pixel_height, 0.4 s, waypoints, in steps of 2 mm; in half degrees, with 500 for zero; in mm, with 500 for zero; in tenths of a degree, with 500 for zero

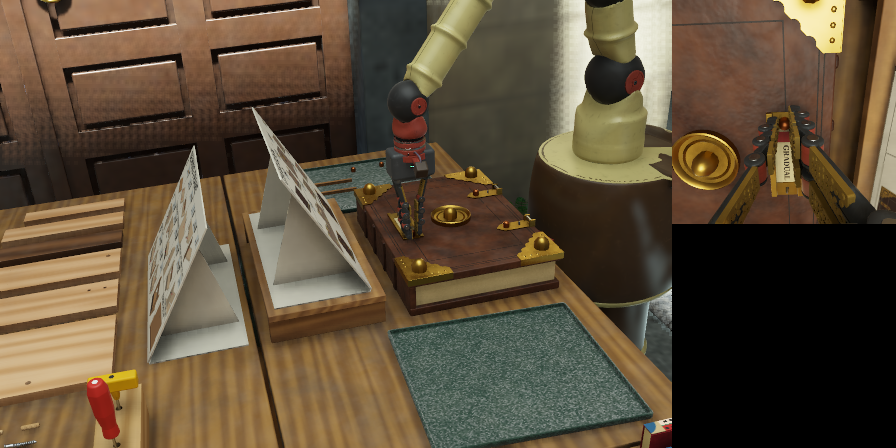R 107 750 1405, 0 100 0, -97 0 -23, 11. Base. Camera 1720, -3 46 89, 100 7 0

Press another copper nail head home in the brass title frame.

R411225485500500500489 B500500500
